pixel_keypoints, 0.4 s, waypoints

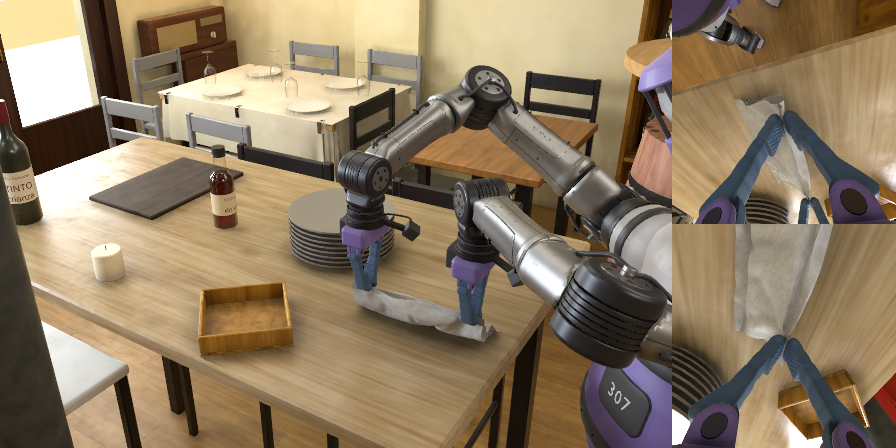R 55 103 1229, 3 89 45, -56 39 -73, 1. L 222 148 1123, 2 87 49, -57 41 -71, 2. Camera 711, -3 -90 -44

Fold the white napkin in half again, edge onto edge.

R514551489520634491512645488 L624601495617698492622690490
